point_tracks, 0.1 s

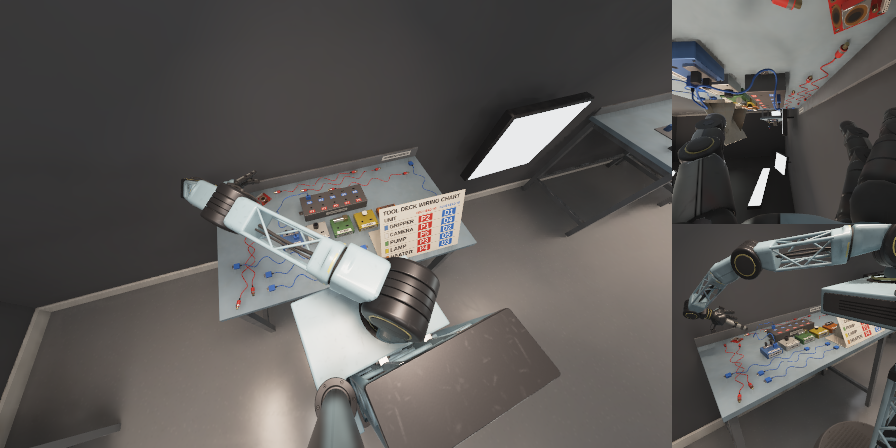R -388 -142 1116, 80 2 59, -29 -86 42, 152, tips 0 -93 176, 30 125 157, 0 89 178, -30 122 159. Camera 1893, 0 -53 -85
0: (231.1, 192.0, 1.045)
1: (259.7, 208.8, 1.080)
2: (254.7, 180.9, 1.152)
3: (0.000, -0.093, 0.176)
4: (0.030, 0.125, 0.157)
5: (0.000, 0.089, 0.178)
6: (-0.030, 0.122, 0.159)

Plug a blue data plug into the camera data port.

0: (231.7, 192.4, 1.038)
1: (260.6, 207.8, 1.072)
2: (255.2, 182.8, 1.147)
3: (0.000, -0.083, 0.176)
5: (0.000, 0.079, 0.178)
6: (-0.030, 0.124, 0.157)
